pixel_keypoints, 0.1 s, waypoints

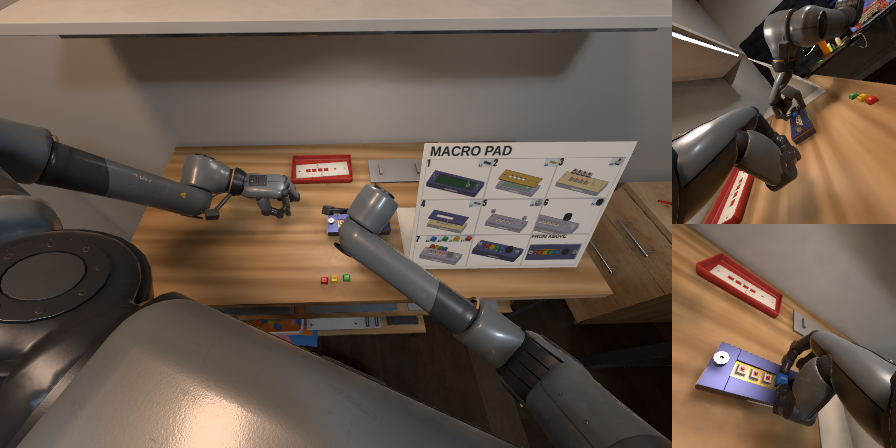R 78 -10 689, 0 56 83, 24 -81 54, 5, tips 17 30 108, 25 58 109, 6 45 64, -13 42 57. L -117 -36 674, 40 48 78, -91 31 28, 0, tips 34 -48 86, 23 -37 119, 6 -44 75, -13 -40 67. Head 22 56. Camera 597, 0 -56 -83

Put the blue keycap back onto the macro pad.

R533449503527498505529489499t501506498i499494497m500500500r500499500 L426436499451480500458476500t491502496i501489504m500500500r500500500 E498500
